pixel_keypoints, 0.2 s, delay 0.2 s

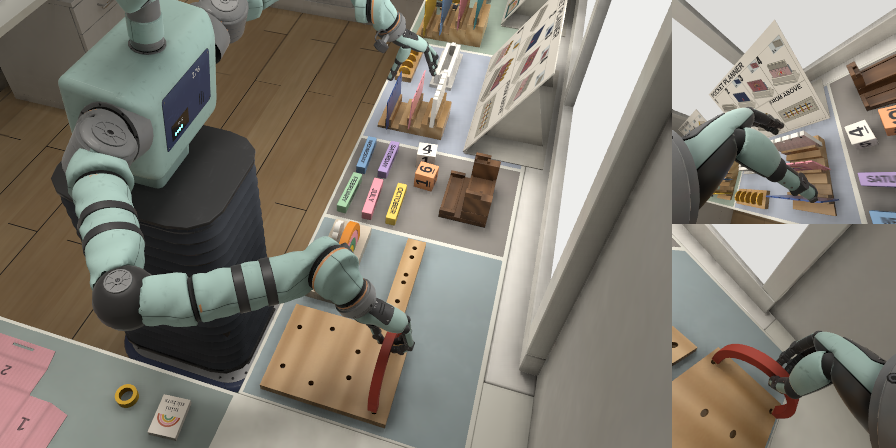R 85 194 1014, 1 66 75, 95 24 -21, 11, tips 13 30 104, 19 54 104, 3 53 103. L 172 -339 1385, 1 66 75, -98 17 -14, 81, tips 13 10 103, 18 -89 104, 3 -90 105. Base. Camera 1016, -1 -66 -75

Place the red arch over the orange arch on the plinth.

R542529520532593518543598521t501512496i499494498m501493497 L579204500553279500596271500 B500500500
